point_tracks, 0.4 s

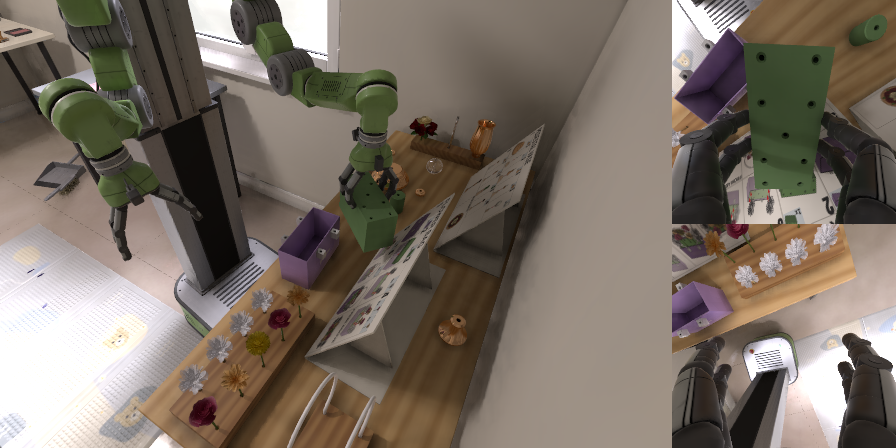R -353 11 714, 18 74 65, -77 52 -38, 126, tips 18 -74 147, 18 74 147, -18 74 147, -18 -74 147. L 76 -70 867, -1 71 70, 94 -23 25, 72, tips 18 46 147, 18 -42 147, -18 -43 147, -18 45 147. Base. Camera 1535, 2 -71 -70
0: (125.3, 179.7, 0.636)
1: (192.4, 210.1, 0.741)
2: (122.8, 248.4, 0.687)
3: (0.018, -0.074, 0.147)
4: (0.018, 0.074, 0.147)
5: (-0.018, 0.074, 0.147)
6: (-0.018, -0.074, 0.147)
10: (370.2, 151.9, 0.783)
11: (383.3, 190.1, 0.879)
12: (348.5, 198.1, 0.856)
13: (0.018, 0.046, 0.147)
14: (0.018, -0.042, 0.147)
15: (-0.018, -0.043, 0.147)
16: (-0.018, 0.045, 0.147)
base: (0.000, 0.000, 0.000)

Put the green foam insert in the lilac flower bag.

0: (125.3, 179.7, 0.636)
1: (192.4, 210.1, 0.741)
2: (122.7, 248.4, 0.687)
10: (355.3, 151.5, 0.784)
11: (369.0, 192.3, 0.871)
12: (337.9, 196.1, 0.861)
13: (0.018, 0.039, 0.146)
14: (0.018, -0.027, 0.145)
15: (-0.018, -0.027, 0.145)
16: (-0.018, 0.025, 0.145)
